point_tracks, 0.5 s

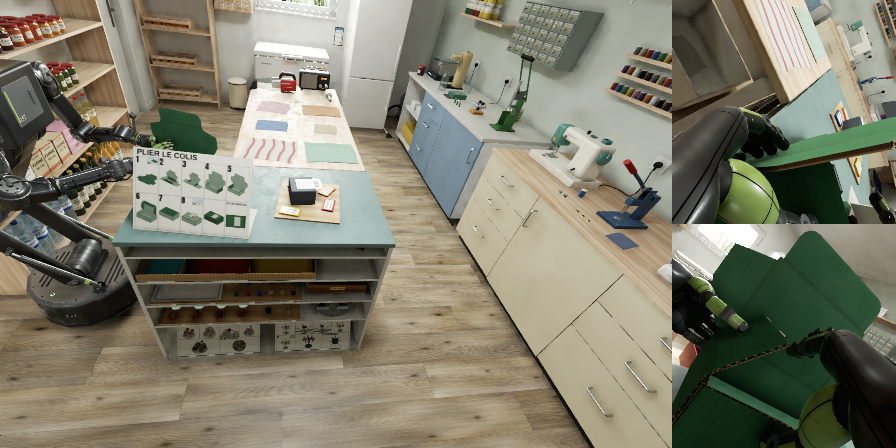R -782 -271 1383, 14 19 97, 34 -93 13, 96, tips 12 12 124, 21 110 122, 4 143 112, -16 136 106, -36 119 90. L -799 -359 1473, 75 49 -45, -57 13 -81, 69, tips 18 -4 125, 21 -86 125, 4 -89 125, -12 -94 122, -28 -92 108. Base. Camera 1701, 12 -77 -63
0: (138.7, 150.7, 1.266)
1: (153.5, 173.8, 1.375)
2: (164.5, 150.2, 1.390)
3: (0.012, 0.012, 0.124)
4: (0.021, 0.110, 0.122)
5: (0.004, 0.143, 0.112)
6: (-0.016, 0.136, 0.106)
7: (-0.036, 0.119, 0.090)
10: (153.7, 137.8, 1.526)
11: (156.5, 146.5, 1.437)
12: (175.3, 147.8, 1.509)
13: (0.018, -0.004, 0.125)
14: (0.021, -0.086, 0.125)
15: (0.004, -0.089, 0.125)
16: (-0.012, -0.094, 0.122)
17: (-0.028, -0.092, 0.108)
base: (0.000, 0.000, 0.000)

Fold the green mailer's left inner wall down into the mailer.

0: (136.3, 152.3, 1.262)
1: (153.5, 173.4, 1.377)
2: (162.8, 149.0, 1.382)
3: (0.014, 0.016, 0.125)
4: (0.021, 0.112, 0.121)
6: (-0.016, 0.135, 0.107)
10: (153.8, 138.0, 1.527)
11: (157.0, 146.7, 1.439)
12: (175.0, 147.9, 1.507)
13: (0.016, -0.008, 0.125)
15: (0.004, -0.087, 0.125)
16: (-0.012, -0.093, 0.122)
